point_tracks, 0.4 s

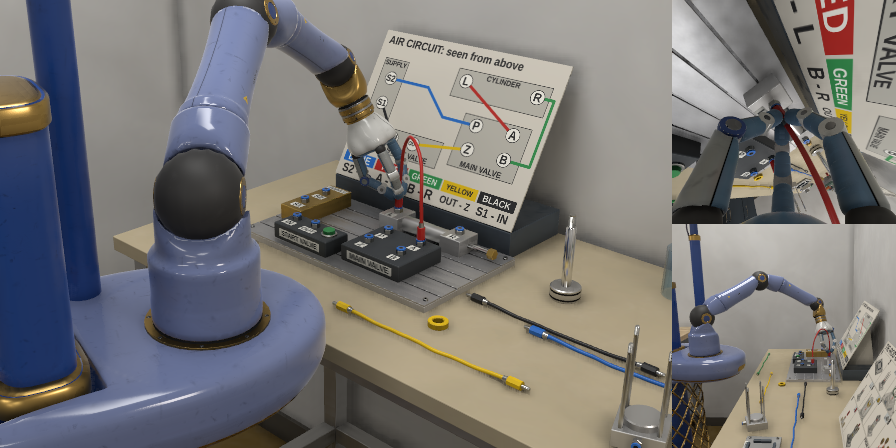R 109 -60 1774, 45 86 26, 86 -33 -40, 5, tips 0 -11 146, 9 4 147, -10 3 146. Base. Camera 731, 0 -92 -40
0: (366.5, 130.6, 1.743)
1: (389.7, 191.9, 1.779)
2: (402.0, 187.1, 1.769)
3: (0.000, -0.011, 0.146)
4: (0.009, 0.004, 0.147)
5: (-0.010, 0.003, 0.146)
base: (0.000, 0.000, 0.000)

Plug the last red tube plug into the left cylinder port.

0: (366.3, 134.5, 1.745)
1: (390.9, 195.1, 1.779)
2: (400.6, 191.3, 1.771)
3: (0.000, -0.002, 0.142)
4: (-0.003, -0.002, 0.139)
5: (0.001, 0.000, 0.139)
